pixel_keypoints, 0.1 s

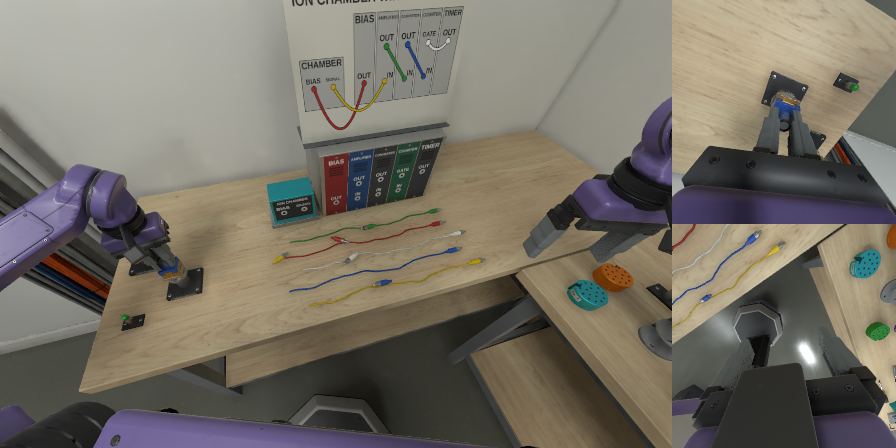R 367 40 403, 0 64 77, 100 6 -5, 94. L -387 83 568, 0 64 77, -89 35 -29, 17. Base. Camera 605, 0 -64 -77

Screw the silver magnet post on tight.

R796454501 L295503500316562494339546507 B500500500
